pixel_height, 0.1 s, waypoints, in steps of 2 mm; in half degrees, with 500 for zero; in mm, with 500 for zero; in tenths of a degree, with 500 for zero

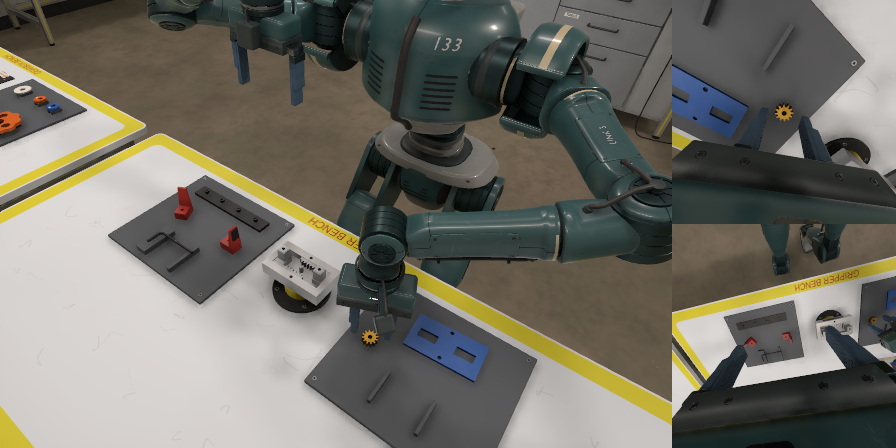R -104 350 713, 0 100 0, 80 0 -59, 110. L 73 613 413, 0 100 0, -98 0 22, 44. Base. Camera 1459, 2 68 73, 100 -3 0

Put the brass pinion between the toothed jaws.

R269085555 L369330418500501500500 B500500500
